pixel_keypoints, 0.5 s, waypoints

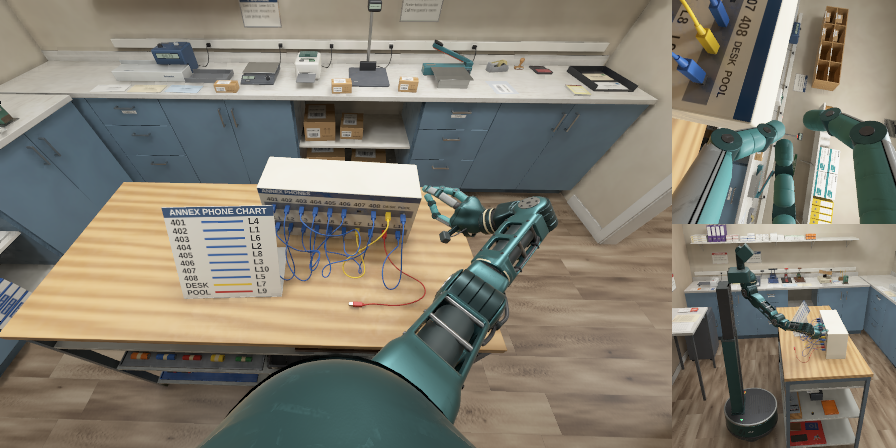R 261 -81 721, -58 -53 62, 23 -83 -50, 19, tips 0 -8 152, 26 15 153, -14 8 152. Base. Head 0 50. Camera 771, 0 -64 -77

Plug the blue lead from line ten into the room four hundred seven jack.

R627495474594489521592467523t500500500i500500500m500500500 B500500500
